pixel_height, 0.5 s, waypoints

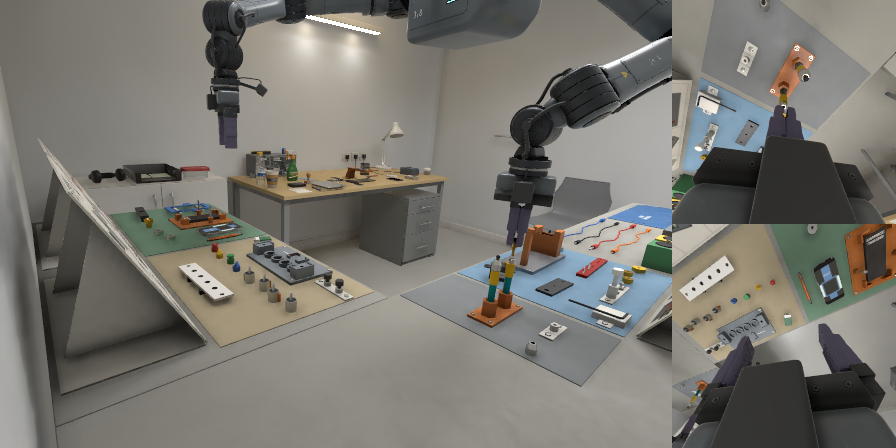R -276 74 977, 0 100 0, -40 0 91, 94. L 353 209 673, 0 100 0, -86 0 51, 5. Base. Camera 360, 1 28 96, 100 -4 0

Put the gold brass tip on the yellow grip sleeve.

R227141286 L514240147500500500495
